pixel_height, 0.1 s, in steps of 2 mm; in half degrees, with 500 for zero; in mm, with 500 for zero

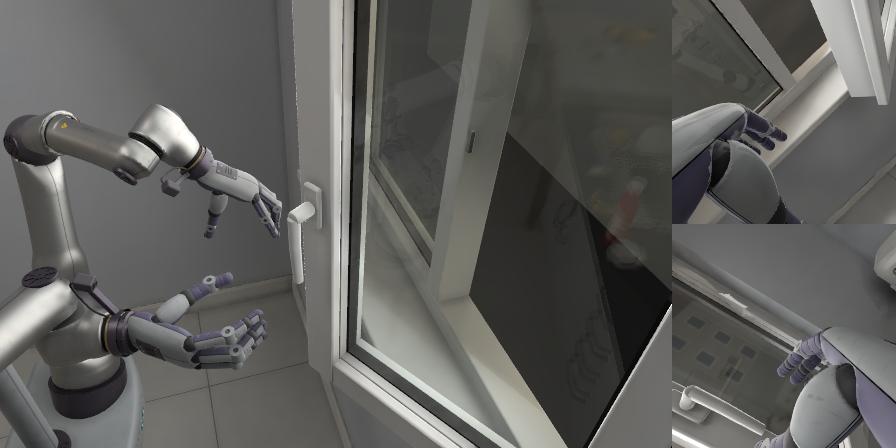R -134 585 523, 81 -12 57, 58 3 -82, 75, tips 17 6 137, 27 96 138, 5 97 137, -16 98 134. L -180 712 822, 0 100 0, -99 0 -11, 106, tips 17 12 136, 28 -115 137, 6 -116 138, -18 -116 134. Camera 1898, 0 65 76, 100 0 0

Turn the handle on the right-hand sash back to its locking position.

done
